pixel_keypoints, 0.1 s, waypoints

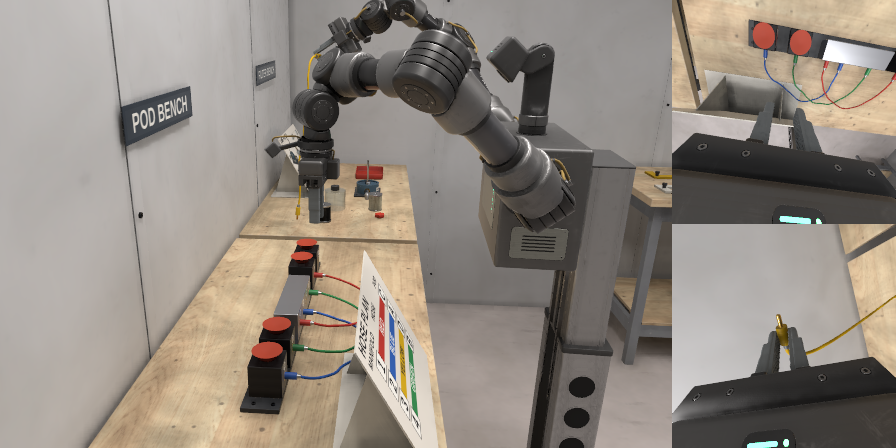R -50 -518 1748, -81 40 43, 48 87 8, 13. L -39 -19 1145, 0 95 33, 16 -32 93, 28. Base. Camera 733, 0 -94 -33

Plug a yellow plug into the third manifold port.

R515215500481243501484251500 L479397501482479501477490501 B500500499
